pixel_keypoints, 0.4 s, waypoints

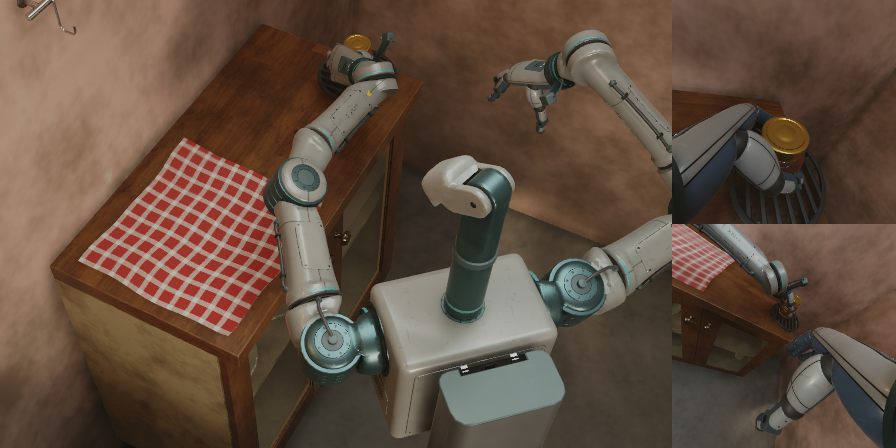R 340 -213 1763, -1 61 79, -69 -58 44, 93, tips 15 -10 122, 21 103 119, 4 105 123, -13 105 119, -28 102 98. L 48 -365 2019, 33 -21 92, 91 32 -25, 57, tips 15 -12 123, 21 -83 123, 4 -84 123, -13 -86 120, -28 -80 107. Camera 2358, 1 -61 -79

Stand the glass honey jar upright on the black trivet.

R689260499701354500655308499t500500500i500500500m500500500r500500500l500500500 L503250503535255503509246502t502463489i500518499m501517497r501508500l500500501
